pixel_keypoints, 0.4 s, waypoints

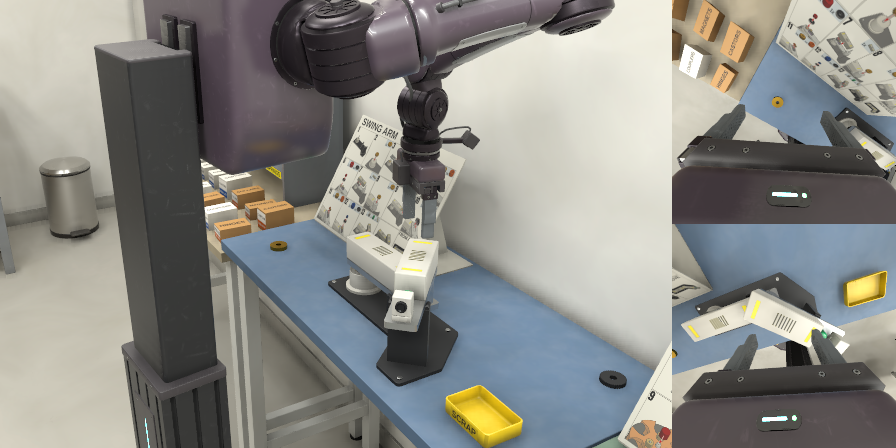R 144 -5 1299, 1 91 40, 27 39 -88, 78. L -85 -198 1750, 0 92 40, 86 20 -47, 110. Base. Camera 772, -1 -92 -40

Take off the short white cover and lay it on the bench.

R583398500594481495567509505 L462299500 B500500500
